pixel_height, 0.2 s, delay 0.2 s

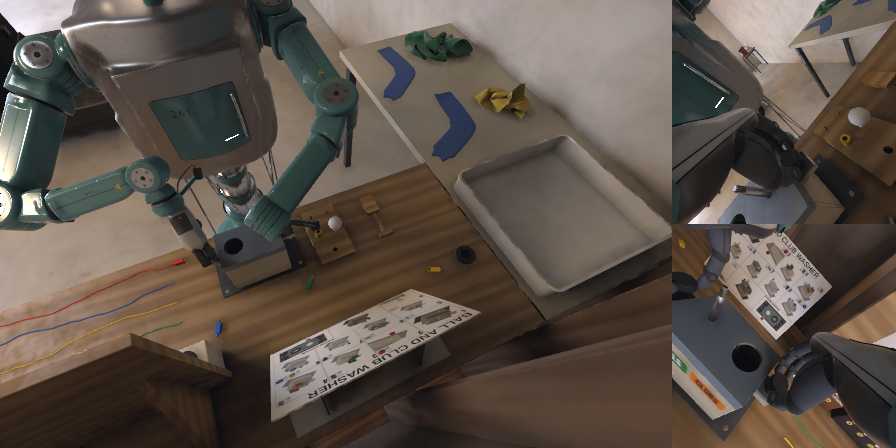R -313 693 336, 1 100 0, 52 0 -86, 25, tips 14 26 124, 24 67 125, 5 66 125. L -132 692 415, 0 100 0, 20 0 -98, 25, tips 15 -26 124, 25 -66 126, 6 -65 126. Base. Camera 863, 0 86 51, 100 0 0

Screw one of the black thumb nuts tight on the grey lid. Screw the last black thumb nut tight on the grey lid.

R207250168500410501509t501495500i500506500m501506500 L284223170500411500510t500505500i500494500m500493500 B500500500
